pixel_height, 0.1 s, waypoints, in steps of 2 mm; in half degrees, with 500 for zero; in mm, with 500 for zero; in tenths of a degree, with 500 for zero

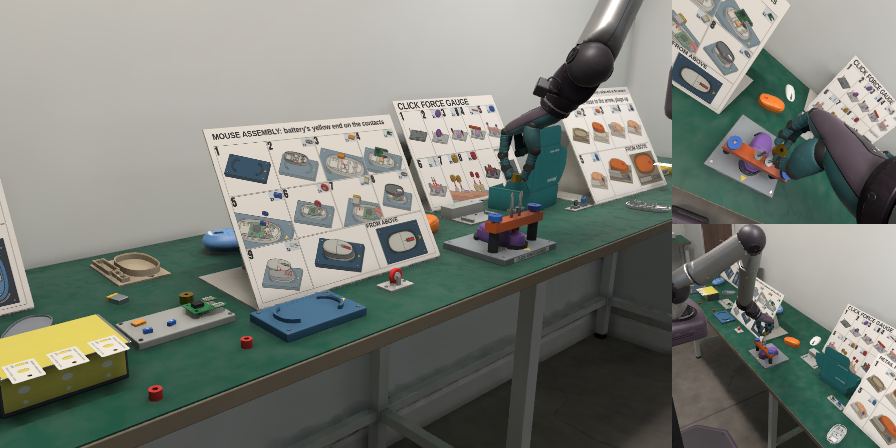R 355 225 1204, -1 100 0, -66 0 75, 13, tips 15 32 125, 24 60 126, 7 61 125, -10 42 56, -22 41 51. Base. Camera 1187, 0 27 96, 100 -1 0

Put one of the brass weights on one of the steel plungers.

R518176477500501500487t501509498i499493498m499497499r500500500l500501500 B500500501
